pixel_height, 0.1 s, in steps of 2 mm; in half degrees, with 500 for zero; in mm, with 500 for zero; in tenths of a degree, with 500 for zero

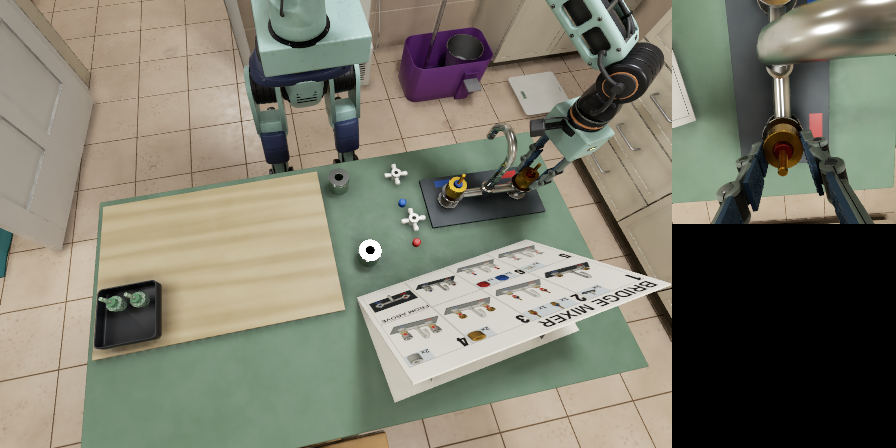R 446 670 415, 0 100 -1, -37 1 93, 39. Base. Camera 1639, 1 92 40, 100 -1 0

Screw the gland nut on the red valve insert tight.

R531172484500513500489 B500500500
